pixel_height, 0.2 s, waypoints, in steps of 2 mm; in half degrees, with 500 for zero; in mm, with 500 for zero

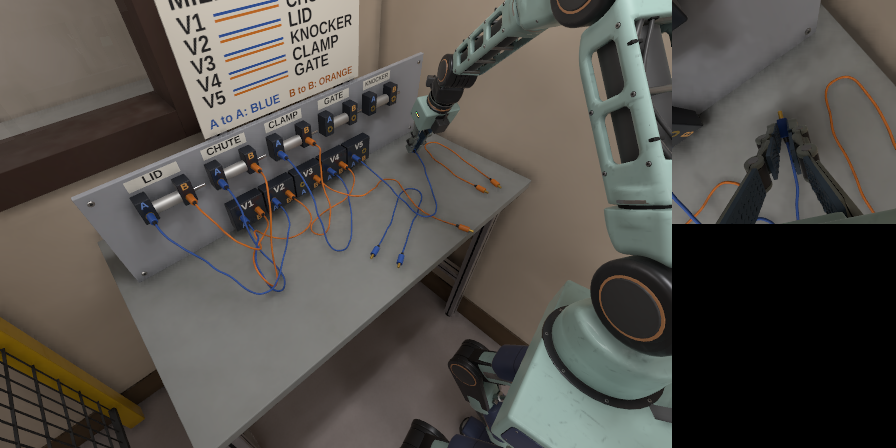R 208 560 840, -14 91 39, 94 0 34, 12. Camera 1420, -3 72 69, 100 4 0

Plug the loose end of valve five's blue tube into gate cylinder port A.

R425114485500489500488
